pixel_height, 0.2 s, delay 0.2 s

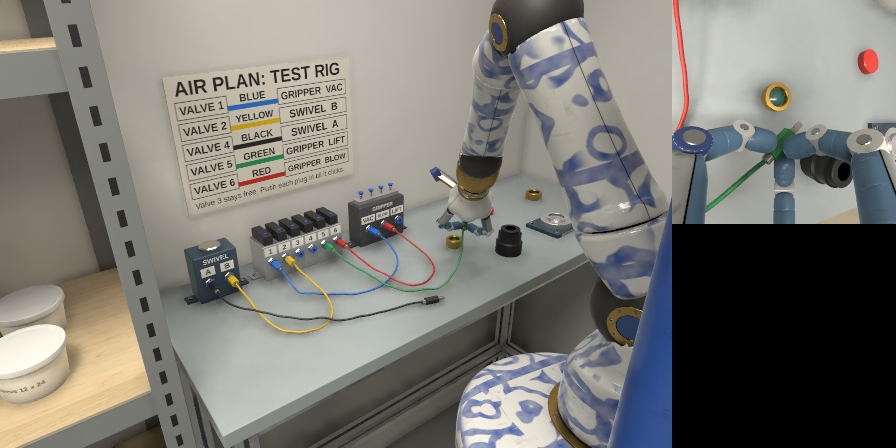R 262 451 957, 9 79 60, 97 -20 12, 9, tips 0 -15 132, 7 5 130, -12 7 132. Base. Camera 532, -2 41 91, 100 5 0

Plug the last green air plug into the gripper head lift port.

R444219084502456507491t500505497i503501502m505493494 B500500500
